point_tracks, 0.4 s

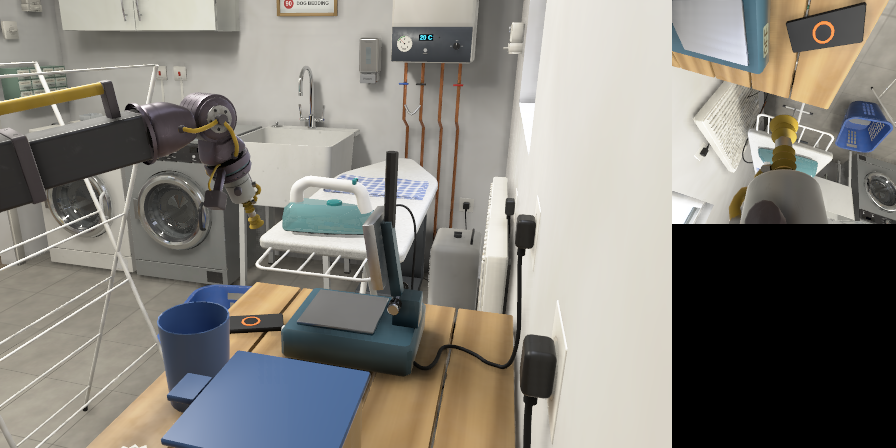R -128 1 905, 30 80 52, -95 32 4, 40. Camera 467, 0 -95 -32
0: (226.4, 159.8, 0.843)
1: (273.2, 217.7, 0.904)
2: (238.4, 229.7, 0.906)

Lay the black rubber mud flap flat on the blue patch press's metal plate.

0: (233.6, 213.1, 0.881)
1: (264.6, 280.1, 0.918)
2: (231.2, 280.1, 0.934)
